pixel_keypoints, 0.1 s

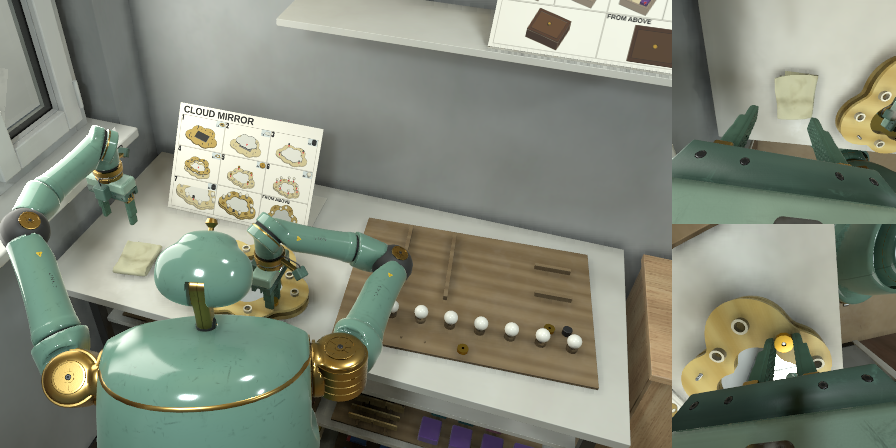R -149 177 1504, -2 76 65, -35 60 -72, 24. L -540 -23 1589, -2 76 65, 92 27 -30, 70. Base. Camera 1163, 2 -76 -65

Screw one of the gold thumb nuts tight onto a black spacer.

R434555500441599503431623497 L274427500 B500500500
